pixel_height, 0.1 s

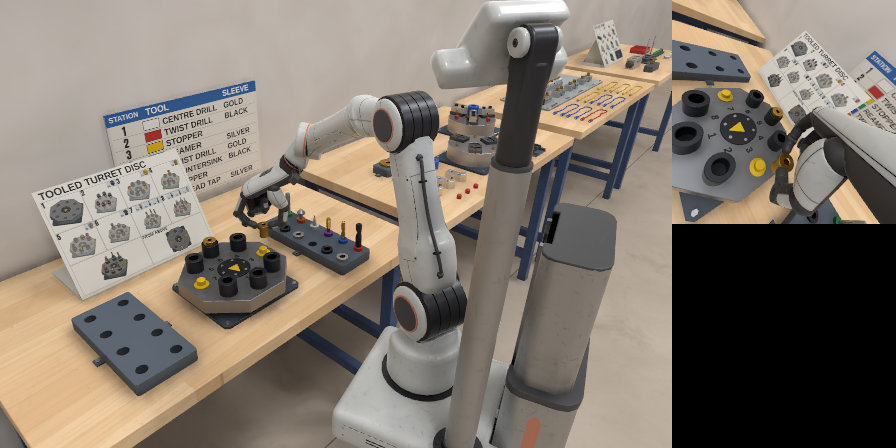R -195 726 1241, 1 100 1, -99 0 17, 13, tips 24 43 155, 28 92 156, 9 64 89, -14 61 79, -31 60 72. Base. Camera 855, 0 50 87, 100 -1 0

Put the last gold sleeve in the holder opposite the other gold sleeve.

R260234139499501500487t503524488i501478488m500500500r500500500l501499500 B500500500
